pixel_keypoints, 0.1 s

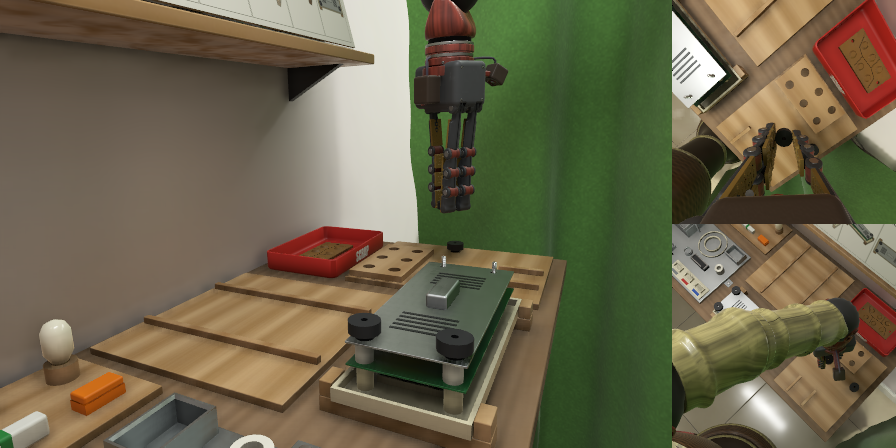R 158 -41 682, 4 97 23, -44 -19 88, 24. Camera 1056, -3 -97 -22

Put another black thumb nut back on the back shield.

R609324453621460464595458442
